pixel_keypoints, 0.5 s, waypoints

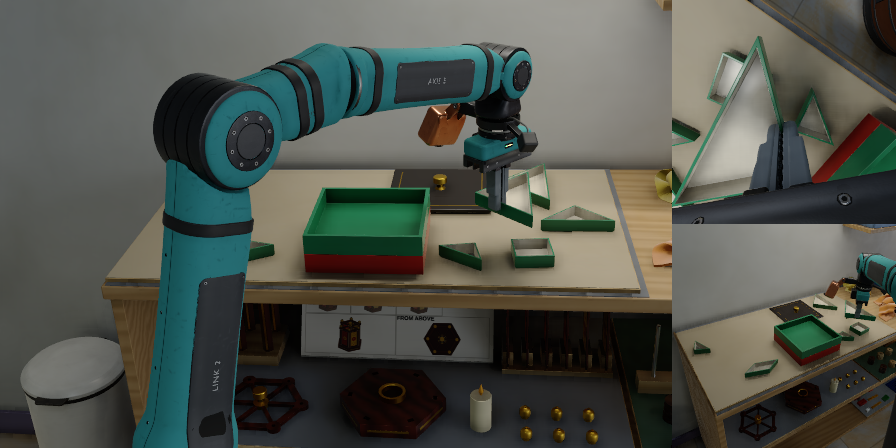R 270 -38 1485, 7 90 43, -80 31 -51, 2. Camera 1556, -6 -90 -43

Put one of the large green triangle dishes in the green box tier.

R558362529565458527556462529
